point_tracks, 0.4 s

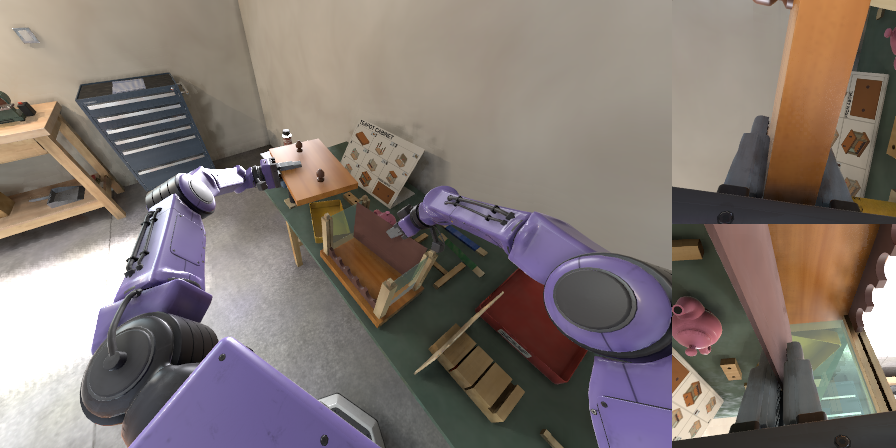R 181 25 709, -34 32 88, -73 50 -47, 8. L -134 -197 801, 95 -22 20, 0 68 73, 27. Base. Camera 749, 0 -68 -73
0: (417.7, 217.9, 0.603)
1: (395.0, 228.6, 0.716)
2: (389.6, 233.2, 0.702)
10: (263.4, 173.9, 0.777)
11: (298.3, 173.5, 0.818)
12: (296.7, 162.3, 0.784)
base: (0.000, 0.000, 0.000)

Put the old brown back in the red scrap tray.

0: (425.6, 199.1, 0.554)
1: (399.1, 214.4, 0.664)
2: (395.0, 217.7, 0.655)
10: (260.2, 172.2, 0.782)
11: (294.7, 168.4, 0.812)
12: (293.8, 163.6, 0.797)
